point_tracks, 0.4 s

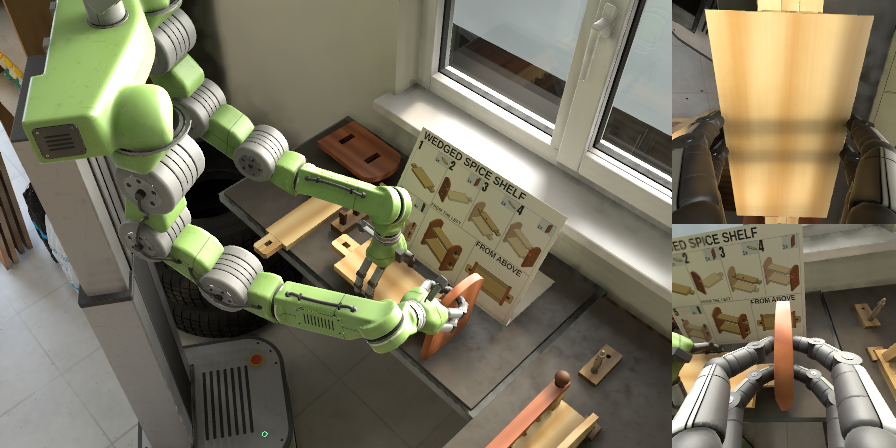R 231 160 1445, 59 -8 81, 67 60 -43, 11, tips 19 -14 145, 18 14 145, -18 13 145, -18 -14 145. L 115 127 1676, 1 66 75, 74 -51 44, 124, tips 18 71 146, 18 -69 147, -18 -69 147, -18 71 146. Base. Camera 2201, -3 -67 -74
0: (419.4, 311.6, 1.348)
1: (442.4, 296.2, 1.452)
2: (453.8, 306.1, 1.438)
3: (0.019, -0.014, 0.145)
4: (0.018, 0.014, 0.145)
5: (-0.018, 0.013, 0.145)
6: (-0.018, -0.014, 0.145)
10: (385.6, 244.1, 1.586)
11: (404.6, 260.3, 1.708)
12: (361.7, 293.4, 1.644)
13: (0.018, 0.071, 0.146)
14: (0.018, -0.069, 0.147)
15: (-0.018, -0.069, 0.147)
16: (-0.018, 0.071, 0.146)
base: (0.000, 0.000, 0.000)

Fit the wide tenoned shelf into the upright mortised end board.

0: (418.9, 313.6, 1.355)
1: (443.4, 300.1, 1.456)
2: (450.6, 306.5, 1.448)
3: (0.018, 0.008, 0.134)
4: (0.018, -0.020, 0.125)
5: (-0.018, -0.020, 0.125)
6: (-0.018, 0.021, 0.125)
10: (389.1, 245.7, 1.578)
11: (405.0, 262.6, 1.698)
12: (366.6, 292.7, 1.641)
13: (0.018, 0.045, 0.151)
14: (0.018, -0.025, 0.150)
15: (-0.018, -0.024, 0.150)
16: (-0.018, 0.017, 0.149)
